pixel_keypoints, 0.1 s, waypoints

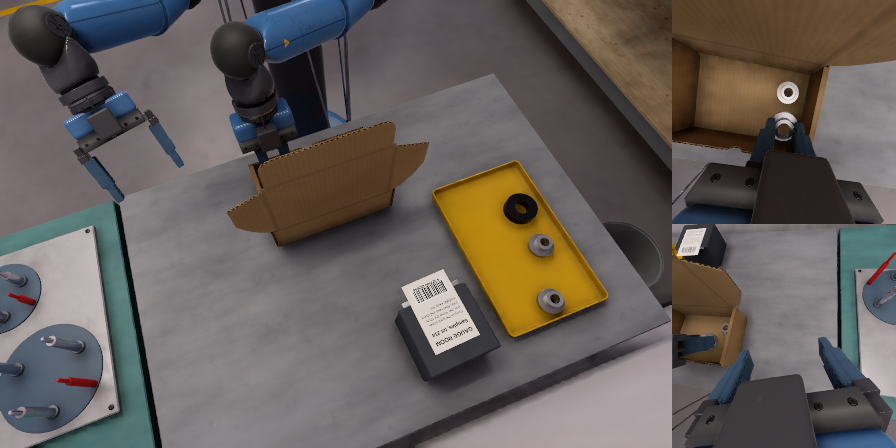R -301 -76 655, 41 78 47, -81 55 -21, 94. L -103 -97 741, 15 65 75, -93 34 -11, 26. Base. Camera 724, -4 -41 -91

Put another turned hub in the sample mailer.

R261324499 L428355552440437547450431543 B500500500
